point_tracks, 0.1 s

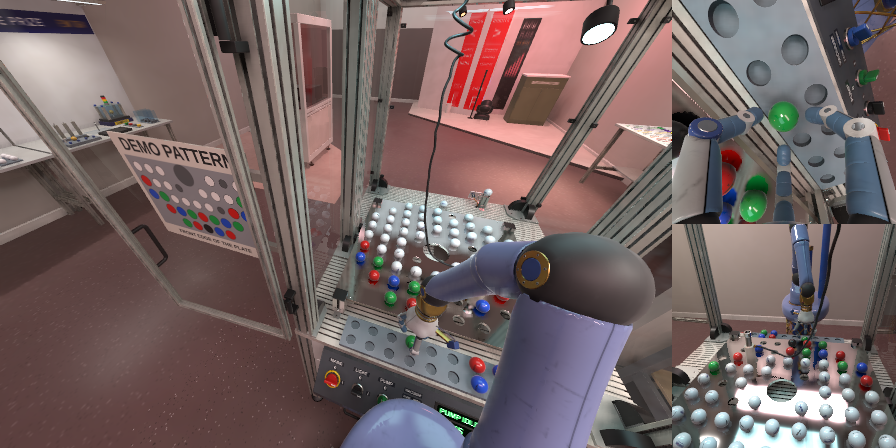R 244 356 701, 0 77 63, -99 11 -13, 55, tips 0 -35 147, 31 18 146, -30 17 146. Base. Head 20 39. Camera 778, 0 -78 -63
0: (422.3, 317.3, 0.625)
1: (424.0, 334.7, 0.706)
2: (401.6, 338.8, 0.696)
3: (0.000, -0.035, 0.147)
4: (0.031, 0.018, 0.146)
5: (-0.030, 0.017, 0.146)
base: (0.000, 0.000, 0.000)
head: (0.351, 0.680)

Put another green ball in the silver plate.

0: (422.1, 318.0, 0.627)
1: (423.6, 335.2, 0.708)
2: (401.8, 339.3, 0.699)
3: (0.000, -0.033, 0.147)
4: (0.029, 0.017, 0.146)
5: (-0.028, 0.016, 0.146)
head: (0.349, 0.682)
